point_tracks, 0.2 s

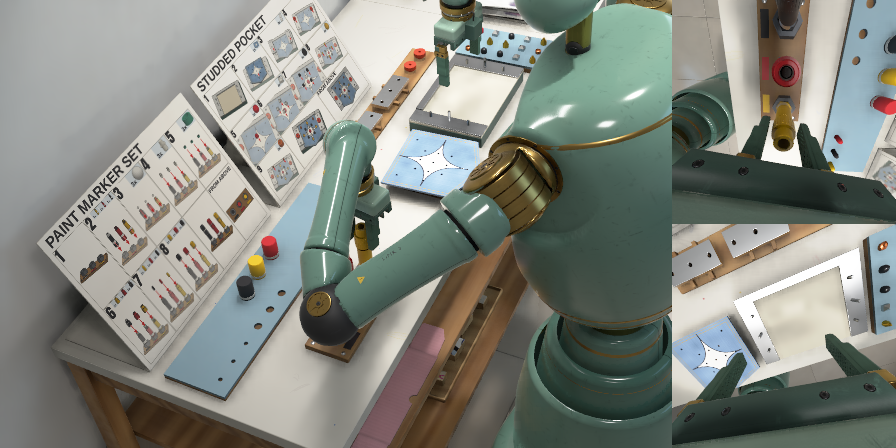R 251 -324 2073, 11 71 69, 58 -62 53, 110. L 46 22 1786, 12 71 69, -78 -37 51, 39. Base. Camera 1379, -11 -71 -69
0: (457.0, 12.4, 1.989)
1: (442.1, 80.4, 2.038)
2: (475.2, 46.2, 2.107)
10: (354.0, 184.9, 1.703)
11: (347.9, 229.6, 1.800)
12: (374.6, 242.2, 1.771)
base: (0.000, 0.000, 0.000)

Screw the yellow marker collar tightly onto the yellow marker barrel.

0: (457.1, 12.5, 1.989)
1: (442.2, 80.5, 2.038)
2: (475.2, 46.2, 2.108)
10: (353.7, 184.6, 1.702)
11: (346.8, 230.3, 1.799)
12: (375.2, 240.9, 1.772)
